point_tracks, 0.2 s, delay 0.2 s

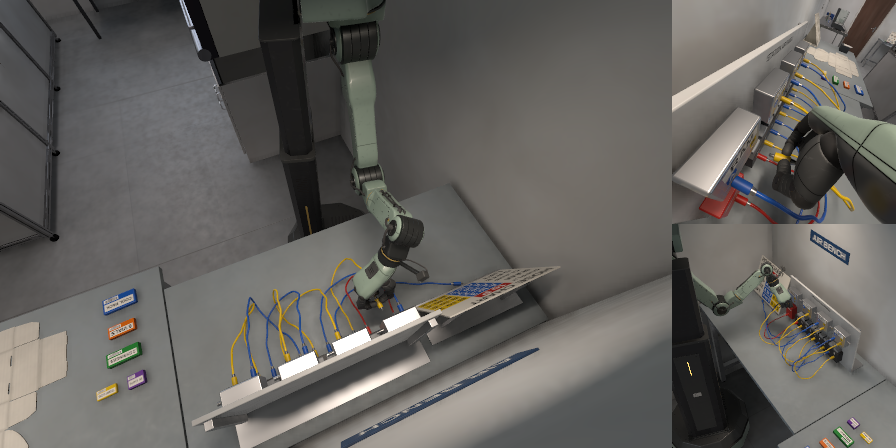R 122 227 918, 26 64 72, -91 40 -3, 0, tips 23 44 128, 25 69 131, 8 54 76, -13 52 67. Base. Camera 1968, -1 -48 -87
0: (369.8, 280.4, 0.831)
1: (380.4, 300.1, 0.918)
2: (374.1, 302.9, 0.917)
3: (0.023, 0.044, 0.128)
4: (0.025, 0.069, 0.131)
5: (0.008, 0.054, 0.076)
6: (-0.013, 0.052, 0.067)
base: (0.000, 0.000, 0.000)

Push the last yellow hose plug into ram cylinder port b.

0: (373.2, 287.1, 0.831)
1: (383.8, 307.7, 0.915)
2: (377.4, 310.3, 0.915)
3: (0.025, 0.065, 0.116)
4: (0.029, 0.049, 0.118)
5: (0.008, 0.053, 0.076)
